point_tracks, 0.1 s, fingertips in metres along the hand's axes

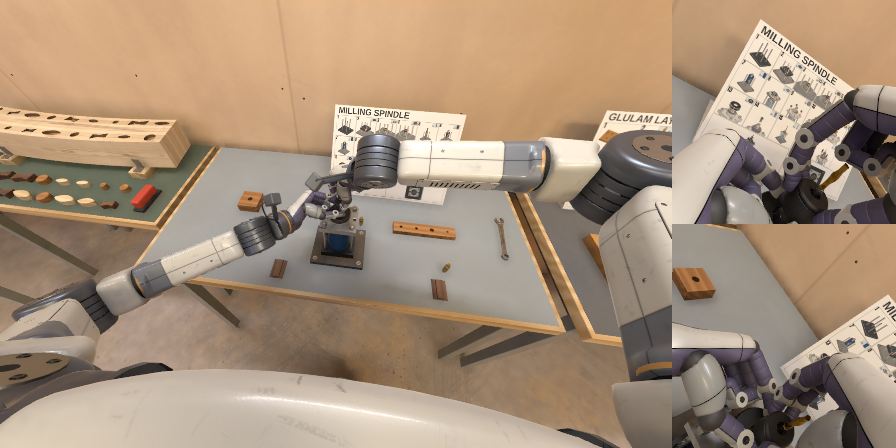R 14 -54 595, -1 60 80, -35 -75 56, 21, tips 19 31 123, 26 66 125, 8 66 126, -10 43 56, -22 42 51. L 8 -42 622, 96 12 27, 7 79 -62, 6, tips 16 -29 125, 17 -55 124, 7 -45 62, -10 -43 56, -22 -42 51. Camera 652, 0 -61 -79
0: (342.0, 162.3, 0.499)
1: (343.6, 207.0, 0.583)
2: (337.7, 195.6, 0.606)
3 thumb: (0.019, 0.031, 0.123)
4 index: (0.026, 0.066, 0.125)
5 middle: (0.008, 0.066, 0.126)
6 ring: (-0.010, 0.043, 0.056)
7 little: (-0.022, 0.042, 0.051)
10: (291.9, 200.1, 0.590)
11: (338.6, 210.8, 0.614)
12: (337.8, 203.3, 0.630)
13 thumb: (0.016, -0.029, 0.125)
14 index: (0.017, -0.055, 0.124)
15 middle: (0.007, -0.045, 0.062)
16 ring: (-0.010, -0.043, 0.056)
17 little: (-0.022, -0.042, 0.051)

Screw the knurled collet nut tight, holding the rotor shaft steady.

0: (341.7, 163.0, 0.499)
1: (342.6, 205.8, 0.587)
2: (338.7, 198.3, 0.602)
3 thumb: (0.018, 0.034, 0.122)
4 index: (0.024, 0.064, 0.125)
5 middle: (0.004, 0.062, 0.124)
6 ring: (-0.011, 0.044, 0.056)
10: (291.5, 199.5, 0.591)
11: (338.0, 209.2, 0.618)
12: (337.4, 203.4, 0.630)
13 thumb: (0.016, -0.033, 0.124)
14 index: (0.017, -0.052, 0.123)
16 ring: (-0.010, -0.044, 0.056)
17 little: (-0.021, -0.041, 0.051)
